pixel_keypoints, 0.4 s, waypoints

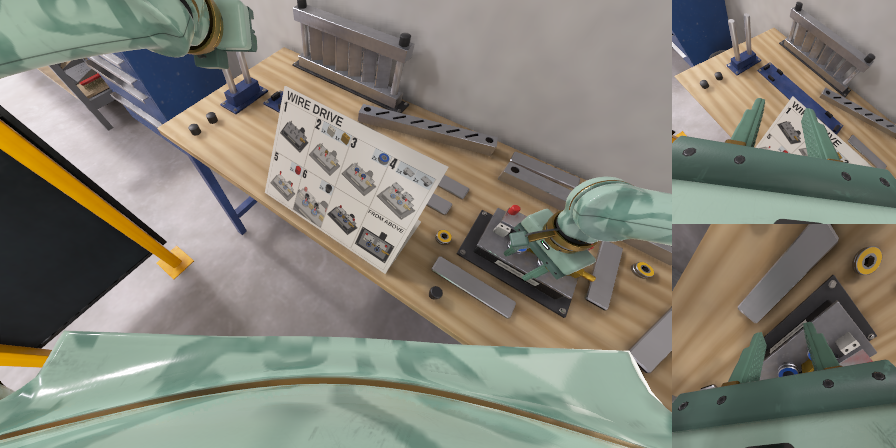R 383 81 564, 1 49 87, -37 -81 46, 47. L -162 -291 432, 2 -43 90, 100 3 -1, 46. Base. Camera 659, 0 -50 -87

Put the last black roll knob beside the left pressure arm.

R646554552634600551606569534 L362199500 B500500500
